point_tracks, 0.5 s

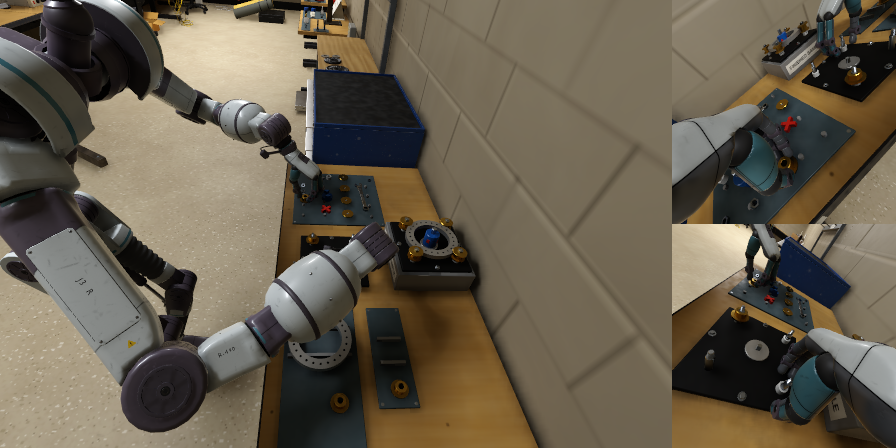R 59 134 946, -9 74 67, 17 -65 74, 47, tips 21 24 154, 34 91 154, 9 91 154. L -110 -105 1193, -8 75 66, -97 -20 11, 18, tips 21 -36 153, 34 -74 155, 9 -76 154. Base. Camera 1554, 8 -74 -66
0: (361.8, 240.3, 0.866)
1: (354.1, 278.8, 0.921)
2: (356.9, 261.3, 0.971)
3: (0.021, 0.024, 0.154)
4: (0.034, 0.091, 0.154)
5: (0.009, 0.091, 0.154)
10: (305.4, 165.4, 1.114)
11: (299.5, 193.0, 1.195)
12: (309.7, 195.0, 1.191)
13: (0.021, -0.036, 0.153)
14: (0.034, -0.074, 0.155)
15: (0.009, -0.076, 0.154)
base: (0.000, 0.000, 0.000)

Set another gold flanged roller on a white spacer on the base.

0: (370.1, 233.5, 0.800)
1: (359.6, 274.9, 0.856)
2: (365.2, 257.2, 0.904)
3: (0.021, 0.024, 0.153)
10: (312.8, 159.3, 1.060)
11: (308.4, 189.1, 1.140)
12: (314.6, 190.3, 1.138)
13: (0.022, -0.046, 0.151)
14: (0.033, -0.068, 0.153)
15: (0.009, -0.071, 0.153)
